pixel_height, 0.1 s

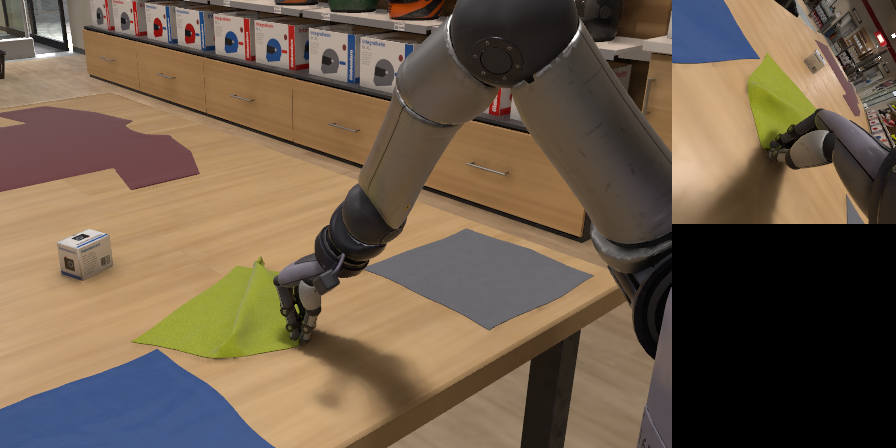R -43 460 786, -1 100 0, -80 0 60, 0, tips 13 31 105, 18 43 106, 3 43 105, -11 41 102. Camera 473, 0 38 93, 100 0 0

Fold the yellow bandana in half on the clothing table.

R298332010500500499500t500508499i500496499m500495500r500496500
